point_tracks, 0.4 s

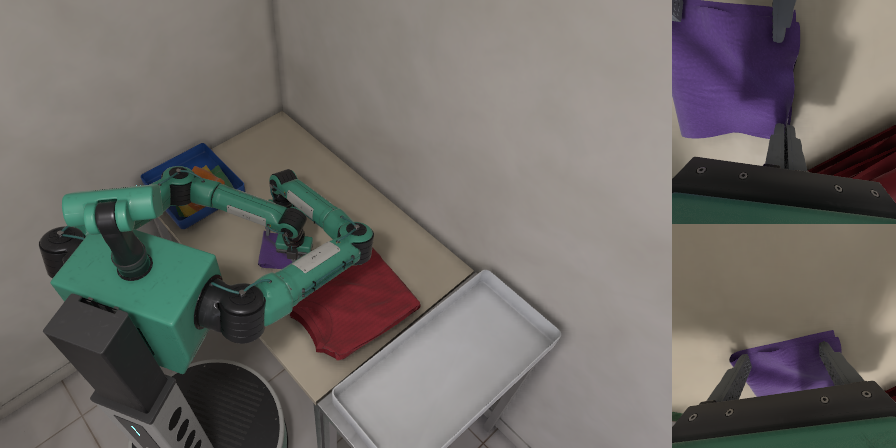R -185 34 1906, -8 81 58, 99 15 -7, 88. L -131 125 1826, 0 61 79, 99 13 -10, 2. Base. Camera 1543, 0 -61 -79
0: (282.0, 203.7, 1.837)
1: (266.0, 230.5, 1.910)
2: (296.6, 235.1, 1.902)
10: (293.1, 239.3, 1.731)
11: (298.6, 261.2, 1.825)
12: (292.1, 260.3, 1.827)
base: (0.000, 0.000, 0.000)

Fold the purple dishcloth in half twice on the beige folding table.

0: (282.3, 204.1, 1.839)
1: (265.9, 230.6, 1.912)
2: (296.5, 235.4, 1.905)
10: (294.5, 239.6, 1.732)
11: (302.4, 261.9, 1.824)
12: (291.1, 260.3, 1.828)
